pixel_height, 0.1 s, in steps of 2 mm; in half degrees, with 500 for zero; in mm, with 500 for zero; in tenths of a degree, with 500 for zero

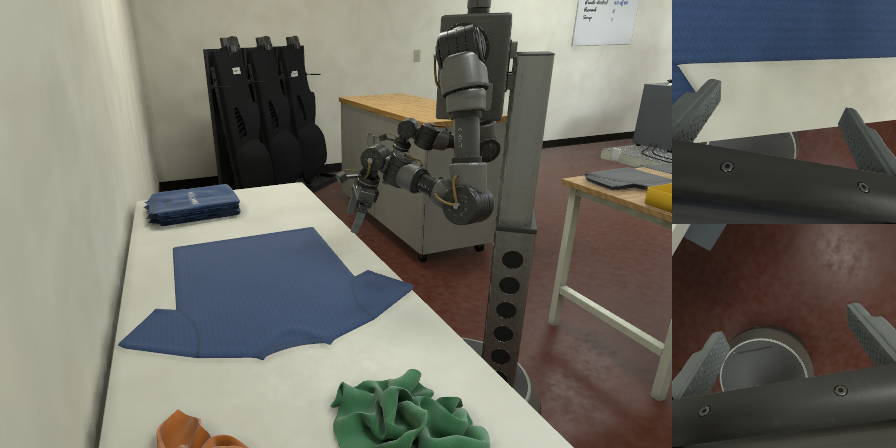R 199 513 1814, -32 94 11, 33 0 95, 110. L 40 513 1350, -32 94 11, -8 -15 99, 110. Base. Camera 1446, -1 36 93, 100 2 0

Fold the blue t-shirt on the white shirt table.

R388176466 L352218466500500500500 B526501559
